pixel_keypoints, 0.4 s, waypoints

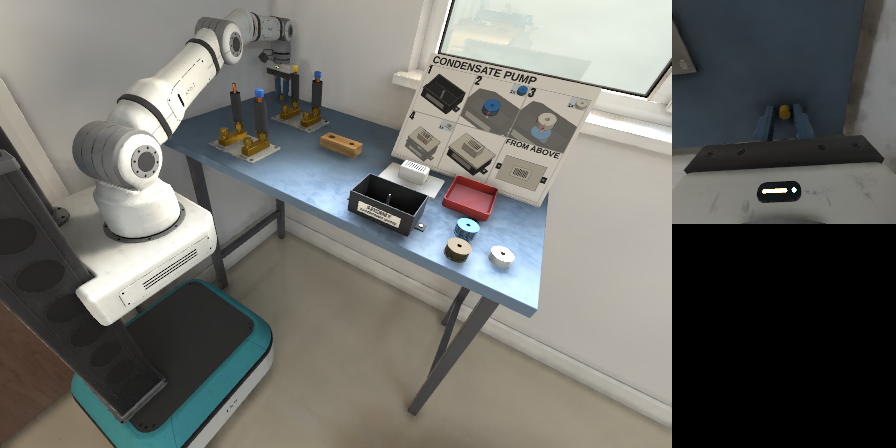R -215 -515 1205, -9 76 64, -83 -41 36, 26. Camera 1222, 9 -76 -64

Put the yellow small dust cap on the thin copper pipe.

R445258501449309503442306500
